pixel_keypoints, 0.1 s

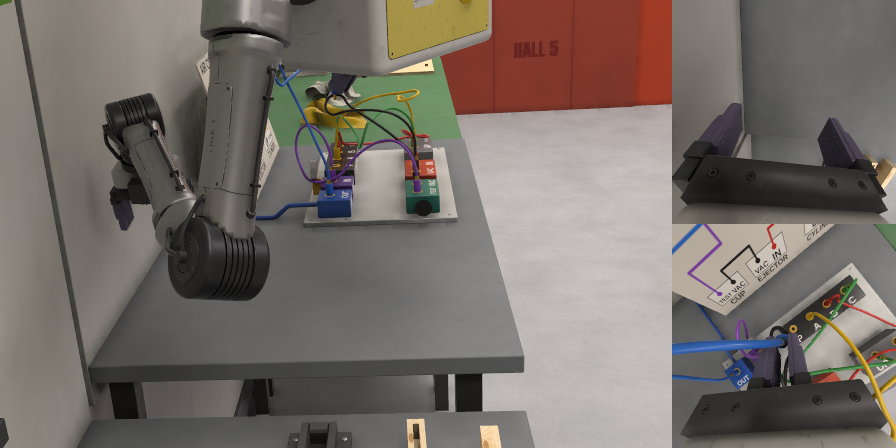R 9 -311 2010, -43 69 58, 53 -33 78, 13. L -283 -10 1431, 8 82 57, 99 0 -15, 94. Base. Camera 665, -6 -93 -35

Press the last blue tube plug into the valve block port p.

R531210493504277496509275491 L307392500 B500500500
